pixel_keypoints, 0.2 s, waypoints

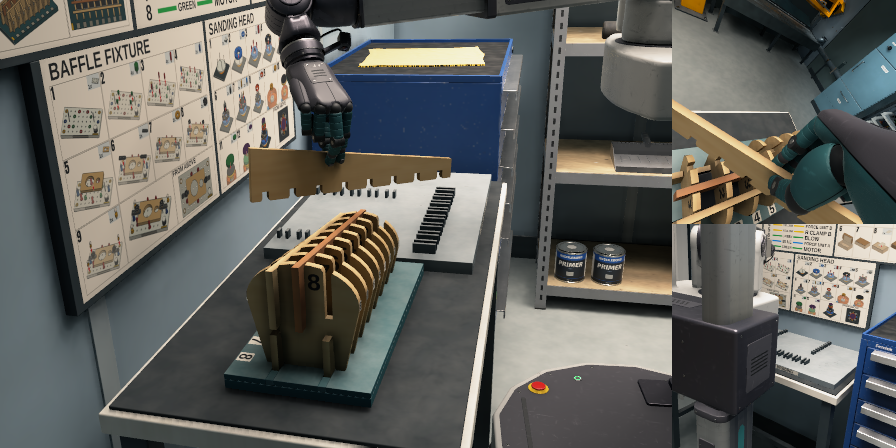R -5 -102 1049, 2 93 36, 44 32 -84, 4, tips 15 37 122, 23 56 121, 7 56 123, -8 29 64, -17 31 56. Base. Camera 518, -4 -93 -36

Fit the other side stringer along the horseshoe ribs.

R497276475495400473503405478t502522490i498491497m499490495r500500500l500500501 B500500500
